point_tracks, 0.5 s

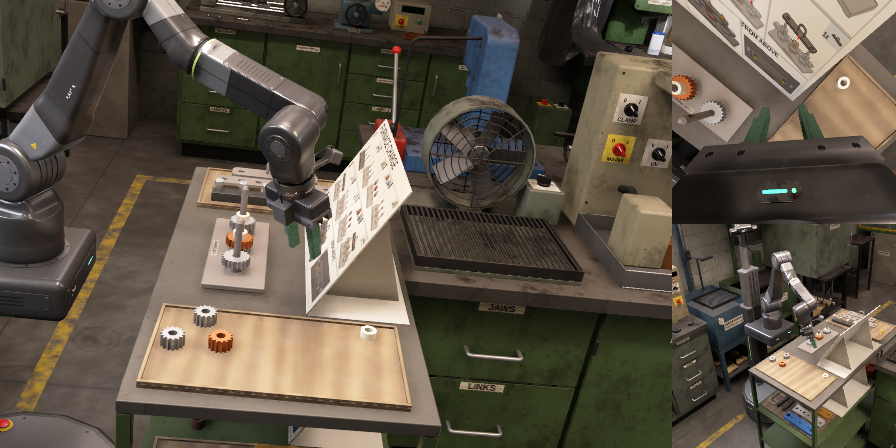R -56 37 1357, 9 78 62, 73 37 -57, 41. Base. Camera 737, 13 -90 -41
0: (295.2, 188.9, 1.283)
1: (291.2, 237.6, 1.374)
2: (315.8, 250.9, 1.340)
base: (0.000, 0.000, 0.000)

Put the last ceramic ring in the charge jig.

0: (339.9, 230.3, 1.239)
1: (328.8, 276.5, 1.331)
2: (358.9, 289.1, 1.304)
base: (0.000, 0.000, -0.001)
